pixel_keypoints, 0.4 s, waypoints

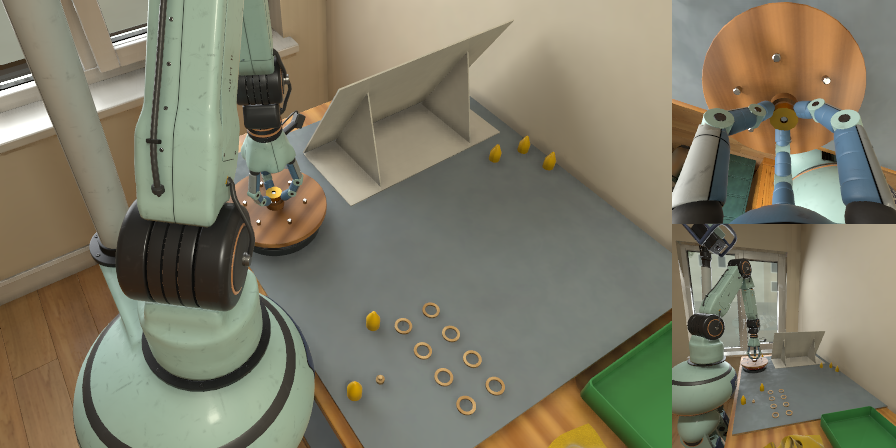R -118 -59 1036, 1 65 76, 43 69 -59, 23, tips 0 -20 146, 17 11 146, -17 8 146. Base. Camera 844, -1 -65 -76

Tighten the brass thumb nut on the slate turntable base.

R431381500434442498440461501t500499500i500501500m499500500
